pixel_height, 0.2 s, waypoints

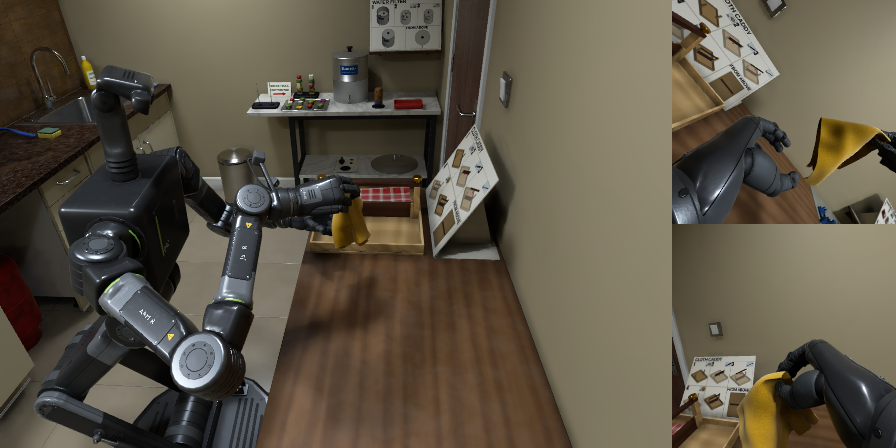R 3 482 880, 52 53 67, 83 -49 -26, 0, tips 16 42 123, 23 57 125, 6 56 125, -10 43 56, -22 41 51. L -42 635 992, 42 -9 -90, -91 0 -42, 38, tips 15 -21 125, 24 -73 125, 6 -74 125, -10 -40 66, -21 -39 59. Base. Camera 833, -2 54 84, 100 4 0

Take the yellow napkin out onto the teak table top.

R349192351500511500499t501508497i499496498m499495498r499499500l500500500 L331226197499496500499t500500500i500500500m500501500r500500500l500500500 B500500500
